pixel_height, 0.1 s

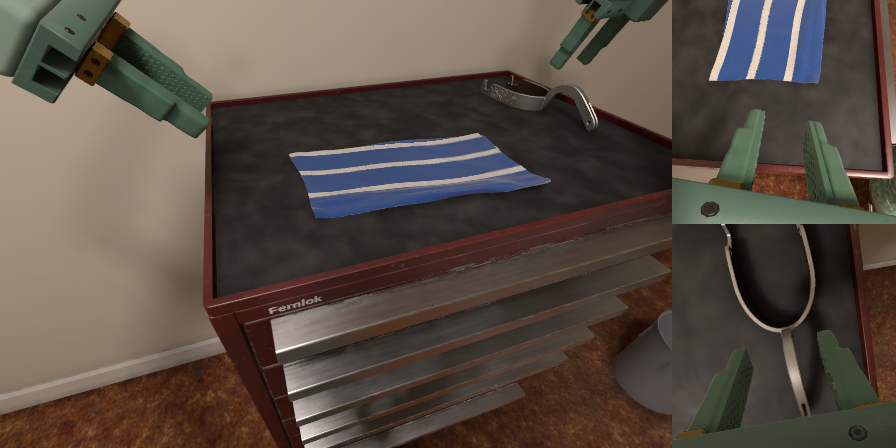R 385 135 546, -10 94 32, 94 -2 35, 50. L -125 105 264, 62 75 25, 18 17 -97, 30. Camera 229, 0 68 74, 100 0 0

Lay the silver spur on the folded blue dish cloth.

R565073068500498500498 L192107124
